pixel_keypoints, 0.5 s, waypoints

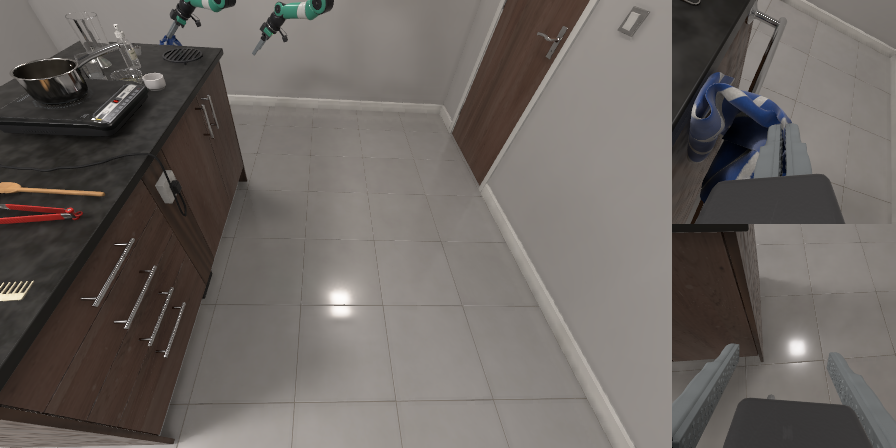R -429 -948 1523, -68 41 61, 14 -74 65, 80. L -899 -1021 1514, -75 41 52, -31 -91 26, 3. Base. Camera 1453, 6 -65 -76

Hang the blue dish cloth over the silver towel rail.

R433212500 L349211559345240565345242569 B500500500
